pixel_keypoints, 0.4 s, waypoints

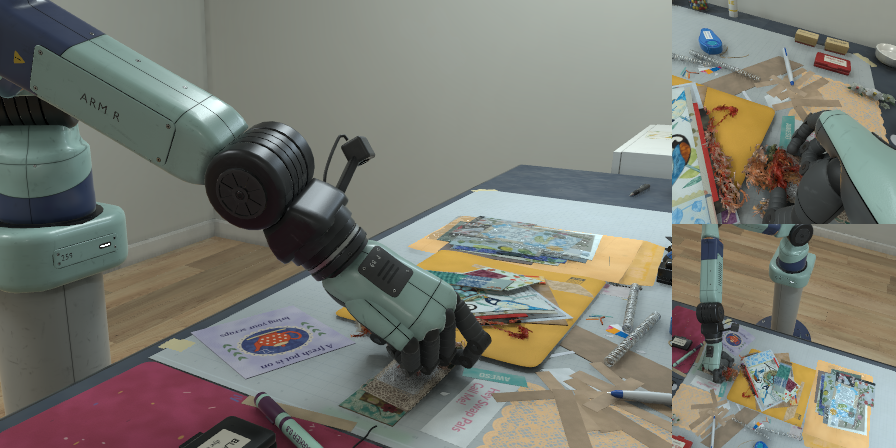R 89 127 609, 25 77 58, 82 15 -55, 25, tips 16 19 107, 17 74 108, 6 44 64, -10 42 57, -22 41 52. Camera 288, 1 -96 -26

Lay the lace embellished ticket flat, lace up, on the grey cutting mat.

R569567502569694504616716500t499498500i500502500m500501498r500501499l500500500
